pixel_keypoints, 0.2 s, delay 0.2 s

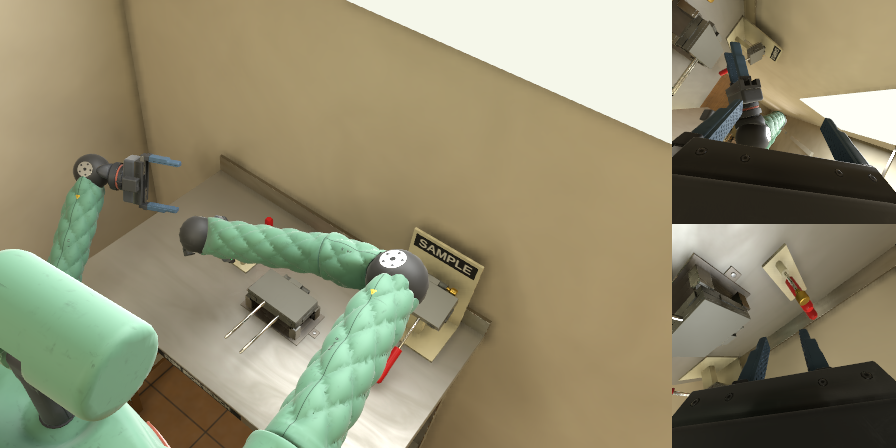R -239 48 1548, 35 11 93, -51 -81 29, 42. L -397 -91 1461, 98 18 -4, 15 -91 -39, 110. Camera 1348, 10 -69 -72

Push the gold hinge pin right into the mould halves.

R364533525403532518386513520 L292430500
